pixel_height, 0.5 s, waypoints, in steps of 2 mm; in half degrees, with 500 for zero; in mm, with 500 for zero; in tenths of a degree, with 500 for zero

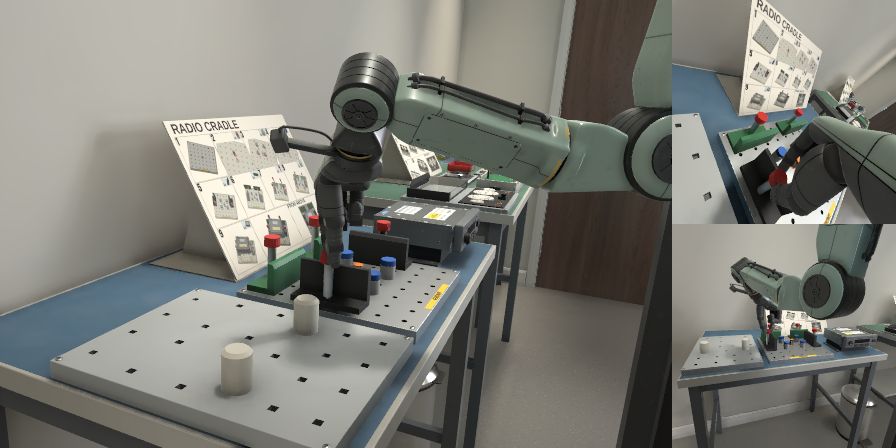R 4 232 764, 1 100 3, -11 -3 99, 9, tips 18 36 149, 22 74 150, 8 54 84, -13 50 75. Base. Camera 1157, 1 24 97, 100 -5 0

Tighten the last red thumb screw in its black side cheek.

R330249462500500500505t492497499i508504500m500500499r500500500 B500500500
